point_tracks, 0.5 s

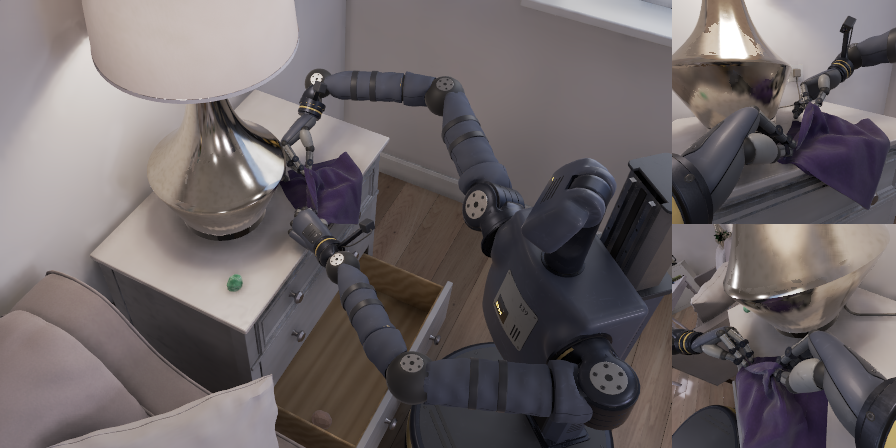R -74 -131 1727, 32 95 1, -94 32 -13, 0, tips 18 43 123, 26 52 126, 6 45 124, -12 97 121, -25 98 105. L -57 -18 1678, -2 -17 99, 75 65 13, 0, tips 14 -42 126, 25 -48 125, 6 -52 127, -10 -43 56, -22 -42 51. Camera 2007, 1 -66 -75
0: (288.7, 122.9, 1.725)
1: (308.5, 168.2, 1.728)
2: (300.8, 170.7, 1.725)
3: (0.018, 0.043, 0.123)
4: (0.026, 0.052, 0.126)
5: (0.006, 0.045, 0.124)
6: (-0.012, 0.097, 0.121)
7: (-0.025, 0.098, 0.105)
10: (310.3, 224.1, 1.560)
11: (314.1, 218.2, 1.680)
12: (307.8, 212.7, 1.677)
13: (0.014, -0.042, 0.126)
14: (0.025, -0.048, 0.125)
15: (0.006, -0.052, 0.127)
16: (-0.010, -0.043, 0.056)
17: (-0.022, -0.042, 0.051)

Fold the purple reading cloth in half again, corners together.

0: (303.2, 121.8, 1.730)
1: (316.7, 169.0, 1.729)
2: (308.7, 170.5, 1.727)
3: (0.020, 0.072, 0.108)
4: (0.018, 0.033, 0.118)
5: (0.005, 0.034, 0.116)
6: (-0.013, 0.097, 0.122)
7: (-0.026, 0.104, 0.102)
10: (310.2, 224.5, 1.562)
11: (314.0, 218.7, 1.681)
12: (307.7, 213.2, 1.679)
13: (0.020, -0.080, 0.106)
14: (0.018, -0.031, 0.116)
15: (0.004, -0.030, 0.114)
16: (-0.011, -0.042, 0.056)
17: (-0.021, -0.041, 0.051)
